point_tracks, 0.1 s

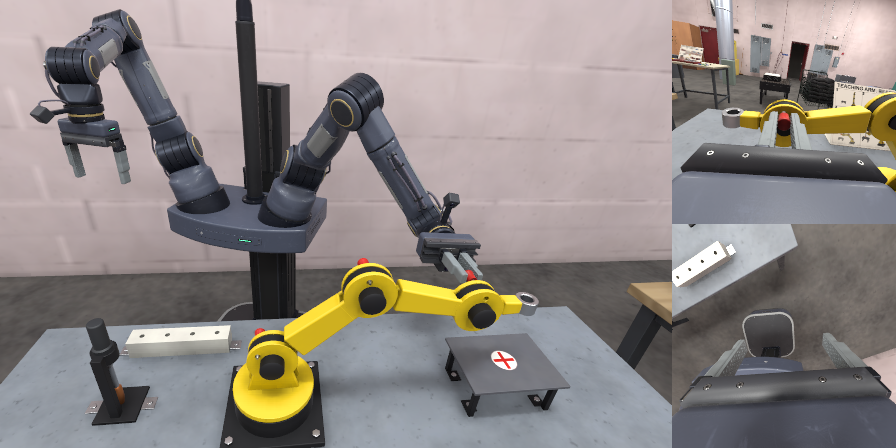R -529 -112 793, -5 89 45, -97 -15 18, 110. L 235 91 622, 11 44 -89, -99 -4 -15, 17. Base. Camera 593, 5 -89 -45
0: (86.6, 119.1, 0.739)
1: (125.8, 177.1, 0.782)
2: (76.8, 170.1, 0.805)
10: (441.7, 241.5, 0.729)
11: (457.8, 274.5, 0.620)
12: (477.6, 274.8, 0.625)
base: (0.000, 0.000, 0.000)

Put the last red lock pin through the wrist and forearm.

0: (86.6, 119.1, 0.739)
1: (125.9, 177.1, 0.782)
2: (76.8, 170.1, 0.805)
10: (444.3, 245.2, 0.718)
11: (465.8, 279.6, 0.610)
12: (476.7, 279.8, 0.612)
